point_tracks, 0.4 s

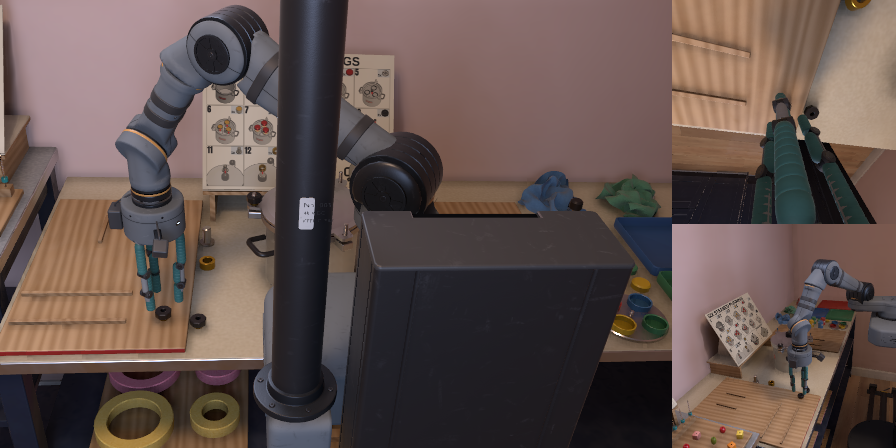R -309 124 1250, -6 84 54, 49 -45 75, 43. Base. Camera 864, 7 -84 -54
0: (155.2, 237.1, 1.185)
1: (148.8, 302.5, 1.226)
2: (172.5, 283.8, 1.273)
base: (0.000, 0.000, 0.000)

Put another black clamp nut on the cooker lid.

0: (156.4, 251.3, 1.202)
1: (150.5, 314.8, 1.245)
2: (173.0, 296.9, 1.289)
